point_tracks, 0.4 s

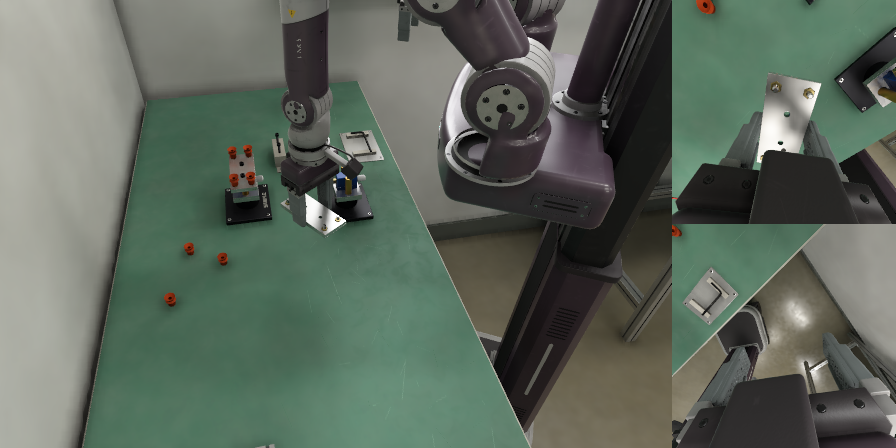R 185 -498 1248, 1 73 68, 34 -64 69, 94. L -44 -26 914, 0 73 68, 71 -48 51, 54. Base. Camera 1554, -1 -73 -68
0: (412.4, -23.6, 1.166)
1: (402.2, 35.6, 1.209)
2: (412.7, 19.1, 1.287)
10: (308.7, 155.9, 0.832)
11: (325.6, 200.1, 0.933)
12: (296.5, 218.6, 0.895)
base: (0.000, 0.000, 0.000)

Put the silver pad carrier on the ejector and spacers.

10: (329.8, 129.7, 0.886)
11: (344.6, 177.5, 0.979)
12: (316.1, 187.2, 0.956)
